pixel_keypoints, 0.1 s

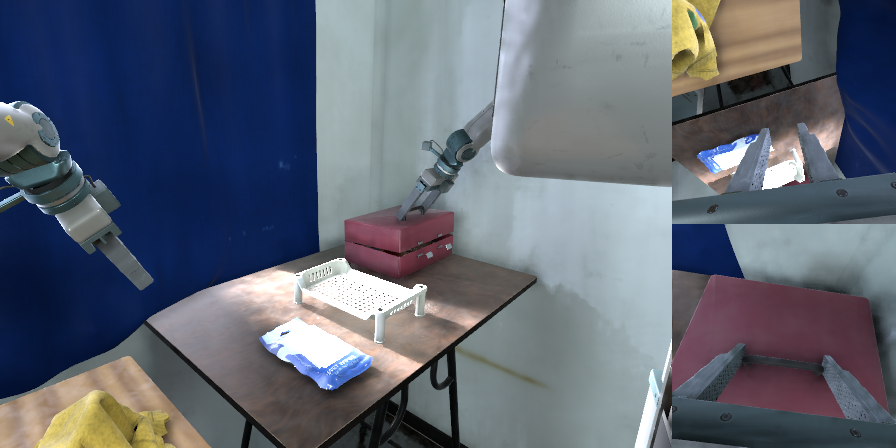R 237 -38 1251, -41 67 61, 70 -19 68, 109. L -319 77 645, 18 67 72, -68 -44 58, 39. Base. Camera 461, 1 -96 -27

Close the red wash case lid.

R597439498563487501586478496 L254495499294557500308584500 B500500500
